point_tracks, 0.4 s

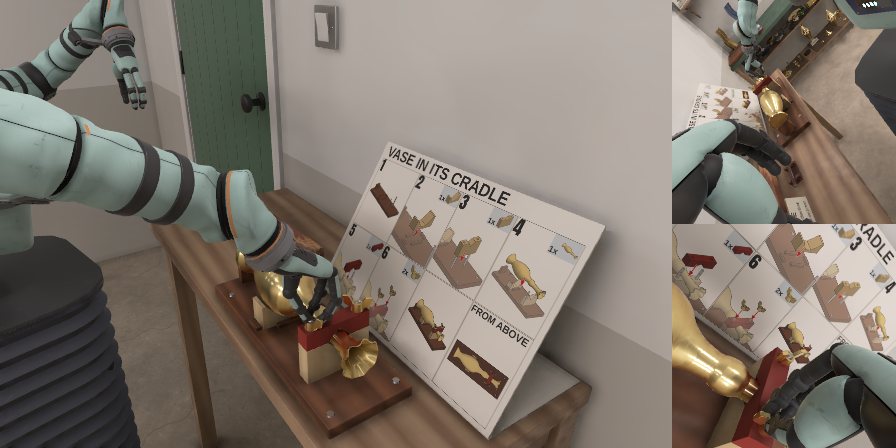R -33 121 663, 0 90 43, 94 -14 30, 0, tips 10 32 102, 18 38 103, 2 47 106. L -438 -263 1055, 0 90 43, -64 -33 70, 55, tips 13 -5 105, 18 -72 105, 3 -73 105. Base. Camera 522, 0 -90 -44
0: (308.6, 232.8, 0.612)
1: (303.1, 313.9, 0.660)
2: (317.3, 311.1, 0.666)
3: (0.010, 0.032, 0.102)
4: (0.018, 0.038, 0.103)
5: (0.002, 0.047, 0.106)
10: (119.8, 40.7, 1.003)
11: (124.8, 97.5, 1.081)
12: (136.9, 103.0, 1.029)
13: (0.013, -0.005, 0.105)
14: (0.018, -0.072, 0.105)
15: (0.003, -0.073, 0.105)
base: (0.000, 0.000, 0.000)

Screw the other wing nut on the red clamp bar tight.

0: (308.2, 234.7, 0.612)
1: (303.8, 313.0, 0.666)
2: (317.9, 315.3, 0.661)
3: (0.016, 0.056, 0.091)
4: (0.015, 0.023, 0.095)
5: (0.004, 0.033, 0.099)
10: (119.7, 40.6, 1.002)
11: (124.6, 97.3, 1.080)
12: (136.7, 102.9, 1.028)
13: (0.013, -0.005, 0.104)
15: (0.003, -0.072, 0.105)
